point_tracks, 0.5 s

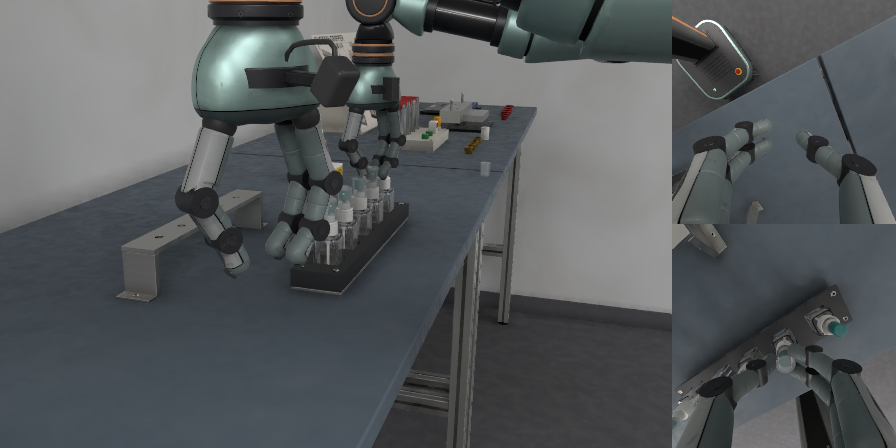R 51 -81 1027, 0 96 28, 75 -19 64, 10, tips 0 -15 145, 12 12 147, -12 12 146. L -51 15 487, 0 96 28, -74 19 -64, 26, tips 0 22 146, 12 -21 146, -12 -21 147. Base. Camera 1164, 0 -96 -28
0: (371.7, 83.4, 0.993)
1: (362.8, 168.7, 1.018)
2: (377.5, 166.0, 1.036)
3: (0.000, -0.015, 0.145)
4: (0.012, 0.012, 0.147)
5: (-0.012, 0.012, 0.146)
10: (256.6, 66.7, 0.453)
11: (233.4, 252.1, 0.472)
12: (287.5, 238.3, 0.502)
13: (0.000, 0.022, 0.146)
14: (0.012, -0.021, 0.146)
15: (-0.012, -0.021, 0.147)
base: (0.000, 0.000, 0.000)

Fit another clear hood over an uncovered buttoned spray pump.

0: (372.1, 89.4, 0.995)
1: (365.6, 174.0, 1.023)
2: (375.5, 172.0, 1.035)
3: (0.000, 0.006, 0.135)
4: (0.012, -0.005, 0.139)
5: (-0.012, -0.003, 0.139)
10: (256.7, 66.7, 0.453)
11: (233.4, 252.0, 0.472)
12: (287.7, 238.3, 0.502)
13: (0.000, 0.022, 0.145)
